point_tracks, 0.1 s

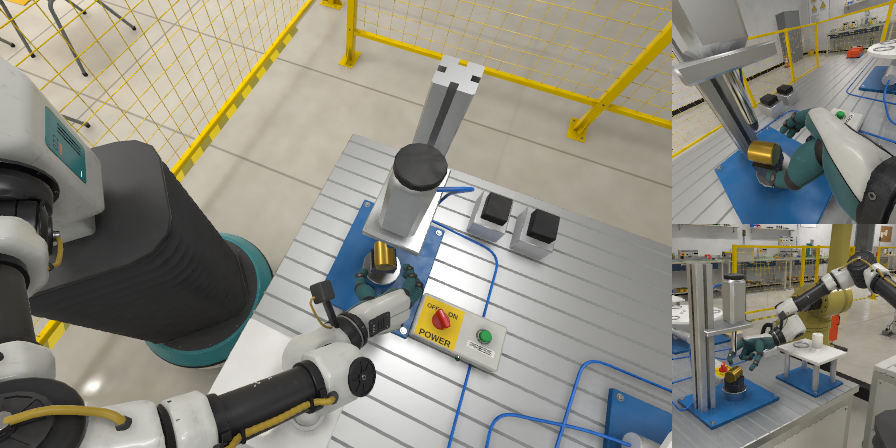R 91 92 621, 10 -43 90, 99 -4 -13, 63, tips 15 8 124, 23 86 125, 6 86 125, -10 40 65, -21 40 59. Camera 716, 0 -43 -90
0: (386.7, 316.6, 0.513)
1: (361.9, 273.0, 0.626)
2: (407.1, 272.2, 0.615)
3: (0.015, 0.008, 0.124)
4: (0.023, 0.086, 0.125)
5: (0.006, 0.086, 0.125)
6: (-0.010, 0.040, 0.065)
7: (-0.021, 0.040, 0.059)

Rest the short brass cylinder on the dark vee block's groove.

0: (396.4, 338.9, 0.489)
1: (368.6, 289.6, 0.602)
2: (415.9, 289.1, 0.592)
5: (0.006, 0.086, 0.126)
6: (-0.010, 0.040, 0.066)
7: (-0.021, 0.040, 0.060)
